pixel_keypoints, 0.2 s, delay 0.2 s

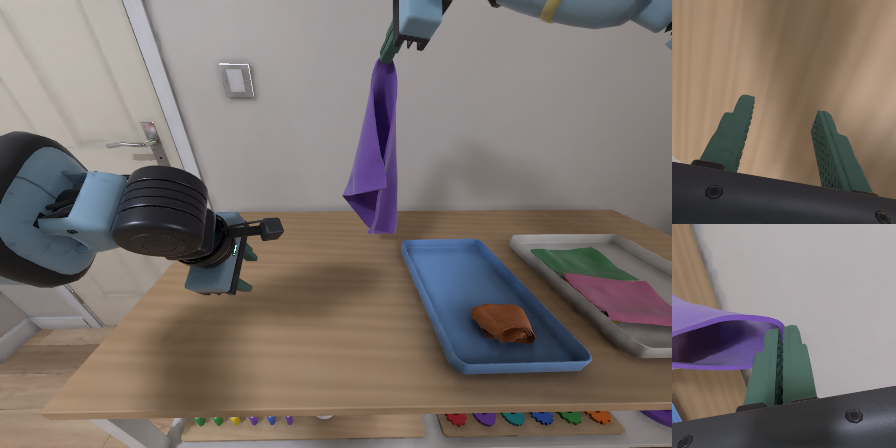R 92 -305 398, -17 4 99, 0 -100 4, 2. L -162 87 408, 4 47 88, 0 88 -47, 45. Base. Head 0 32. Camera 1185, 0 -85 -53

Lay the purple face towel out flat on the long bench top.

R588136500550250500550236500 L377532501 B499509500
